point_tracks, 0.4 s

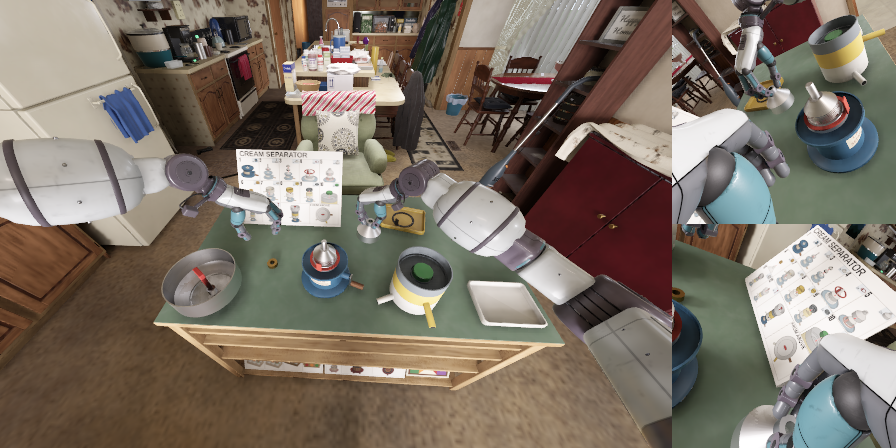R 117 -9 794, -1 71 71, -76 -46 45, 19, tips 23 37 153, 30 73 154, 5 80 155. L -228 23 679, 0 71 71, -92 27 -27, 60, tips 21 -18 153, 30 -98 154, 6 -98 155. Base. Head 0 45. Camera 1459, 0 -71 -71
0: (372.3, 193.5, 0.709)
1: (372.7, 223.1, 0.785)
2: (363.5, 218.1, 0.803)
3: (0.023, 0.037, 0.153)
4: (0.030, 0.073, 0.154)
5: (0.005, 0.080, 0.155)
10: (249.1, 199.6, 0.594)
11: (246.2, 234.3, 0.668)
12: (273.1, 227.0, 0.689)
13: (0.021, -0.018, 0.153)
14: (0.030, -0.098, 0.154)
15: (0.006, -0.098, 0.155)
base: (0.000, 0.000, 0.000)
head: (0.002, 0.784)

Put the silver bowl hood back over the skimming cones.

0: (370.8, 177.7, 0.652)
1: (369.5, 210.4, 0.731)
2: (363.5, 207.2, 0.742)
3: (0.024, 0.058, 0.147)
4: (0.029, 0.063, 0.150)
5: (0.006, 0.069, 0.151)
10: (249.1, 199.7, 0.594)
11: (246.2, 234.4, 0.668)
12: (273.1, 227.0, 0.689)
15: (0.006, -0.099, 0.155)
